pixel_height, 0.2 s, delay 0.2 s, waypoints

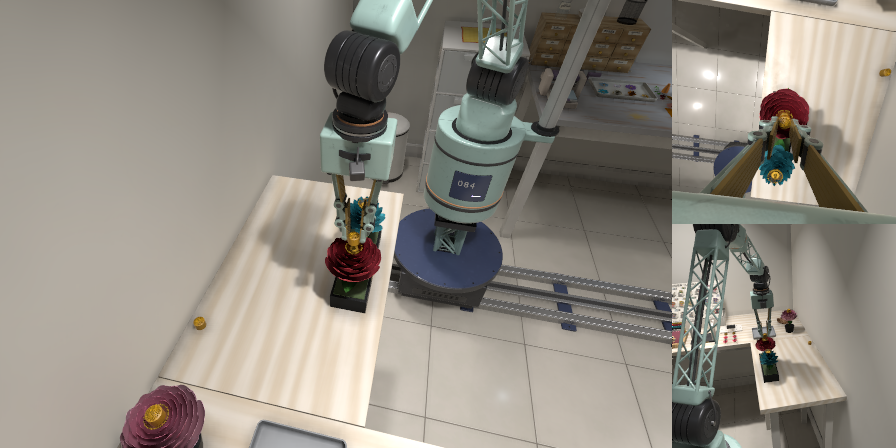R 37 574 569, 0 100 0, -98 0 22, 24. Base. Camera 788, 0 70 71, 100 0 0

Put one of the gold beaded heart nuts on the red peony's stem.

R354228212500500500494 B500500500
